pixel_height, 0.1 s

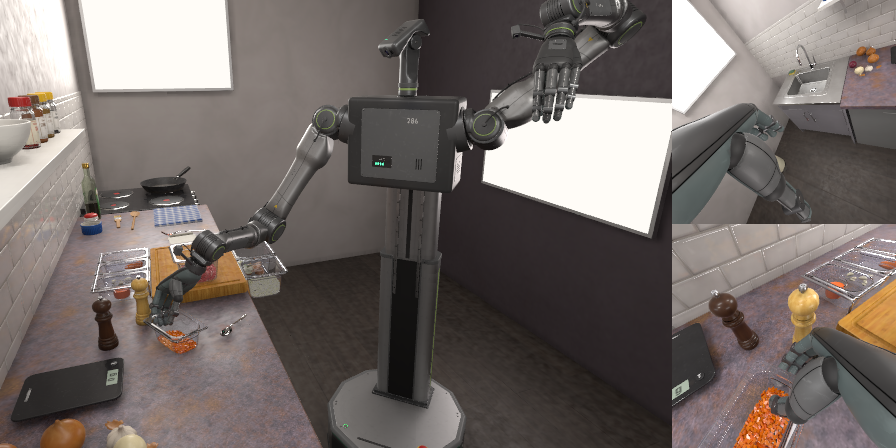R -496 677 1160, -8 77 -64, -84 29 46, 40, tips 18 27 148, 25 84 150, 5 85 149, -15 86 144, -33 88 130. L 456 85 1045, 0 100 0, 39 0 92, 114, tips 18 13 147, 25 -124 148, 5 -124 149, -15 -125 145, -33 -123 122. Camera 722, 0 32 95, 100 0 0

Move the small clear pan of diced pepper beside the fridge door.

R163319046500500500491t500504500i500493499m500495500r500496500l500496500 L539111637
